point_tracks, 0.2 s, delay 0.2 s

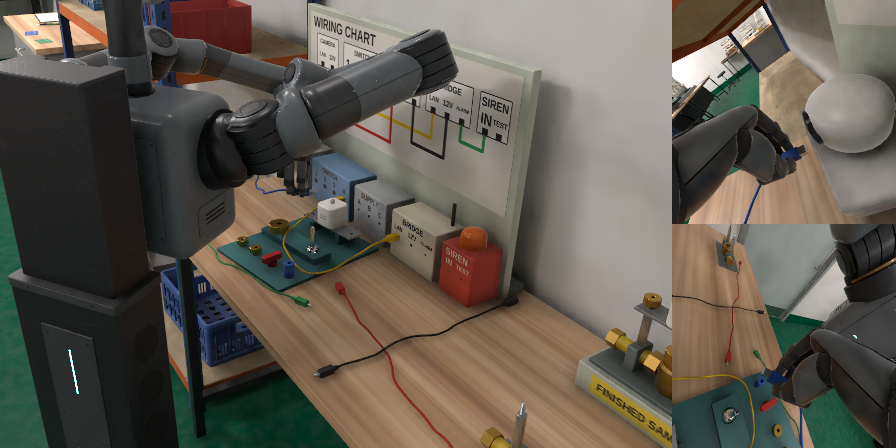R -72 -74 1390, -1 90 45, -21 43 -88, 10, tips 17 32 124, 25 59 125, 6 59 124, -14 43 56. L -160 -168 1828, 2 86 51, 62 39 -68, 10, tips 17 -32 123, 24 -58 125, 6 -59 124, -14 -43 56. Base. Camera 747, 2 -89 -45
0: (298.4, 129.2, 1.336)
1: (301.0, 183.2, 1.403)
2: (297.2, 189.0, 1.376)
3: (0.017, 0.032, 0.124)
4: (0.025, 0.059, 0.125)
5: (0.006, 0.059, 0.124)
6: (-0.014, 0.043, 0.056)
10: (271.9, 117.3, 1.767)
11: (277.9, 161.6, 1.818)
12: (271.5, 157.8, 1.838)
13: (0.017, -0.032, 0.123)
14: (0.024, -0.058, 0.125)
15: (0.006, -0.059, 0.124)
16: (-0.014, -0.043, 0.056)
base: (0.000, 0.000, 0.000)

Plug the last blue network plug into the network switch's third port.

0: (298.5, 129.2, 1.336)
1: (300.4, 184.2, 1.399)
2: (297.9, 188.0, 1.381)
3: (0.020, 0.051, 0.118)
4: (0.024, 0.048, 0.121)
5: (0.006, 0.052, 0.121)
6: (-0.013, 0.042, 0.057)
10: (278.1, 119.7, 1.777)
11: (282.6, 163.1, 1.832)
12: (278.2, 160.6, 1.845)
13: (0.020, -0.049, 0.118)
14: (0.023, -0.045, 0.120)
15: (0.006, -0.054, 0.122)
16: (-0.013, -0.043, 0.056)
